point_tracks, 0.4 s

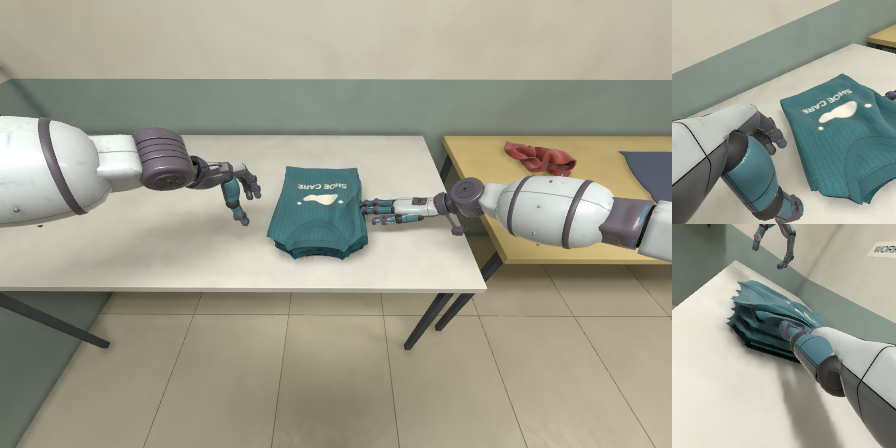R 185 19 825, -26 58 77, -88 -47 5, 35, tips 73 128 92, 38 178 120, 6 189 126. L -230 -49 670, 20 67 71, -2 73 -68, 79, tips 21 -8 153, 30 -108 154, 5 -108 154. Base. Head 0 49. Camera 1449, 0 -66 -75
0: (409.4, 205.8, 0.732)
1: (399.1, 232.9, 0.824)
2: (383.9, 225.0, 0.827)
3: (0.073, 0.128, 0.092)
4: (0.038, 0.178, 0.120)
5: (0.006, 0.189, 0.126)
10: (224.8, 167.2, 0.584)
11: (243.2, 218.1, 0.636)
12: (252.6, 192.5, 0.704)
13: (0.021, -0.008, 0.153)
14: (0.030, -0.108, 0.154)
15: (0.005, -0.108, 0.154)
base: (0.000, 0.000, 0.000)
head: (0.001, 0.851)

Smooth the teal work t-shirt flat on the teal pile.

0: (418.7, 205.5, 0.734)
1: (407.4, 232.6, 0.825)
2: (392.2, 224.7, 0.828)
4: (0.038, 0.178, 0.119)
10: (224.9, 167.3, 0.584)
11: (243.3, 218.2, 0.636)
12: (252.7, 192.5, 0.704)
head: (-0.001, 0.851)
